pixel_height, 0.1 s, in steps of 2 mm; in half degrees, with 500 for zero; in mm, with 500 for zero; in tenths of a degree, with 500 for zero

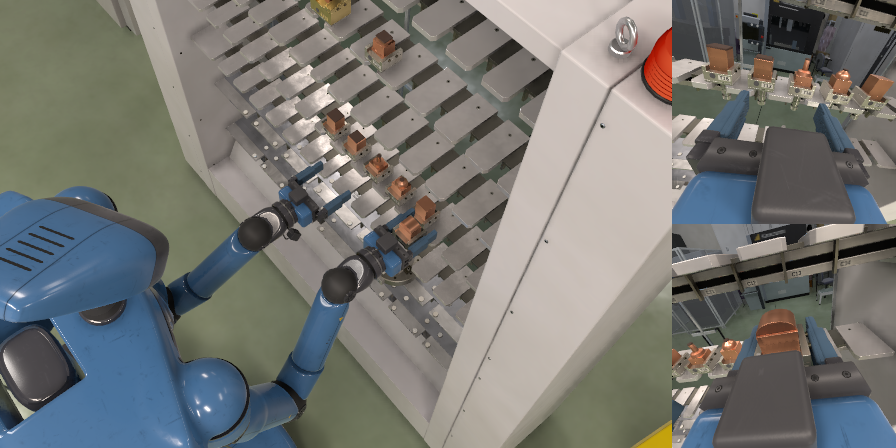R 152 1389 771, 78 0 63, 63 0 -78, 59. L -40 1468 935, 78 1 62, 62 0 -78, 94. Base. Camera 2596, -2 87 49, 100 2 0

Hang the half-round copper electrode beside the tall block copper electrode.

R423239583500500500481 L331181564500500500500 B500500500
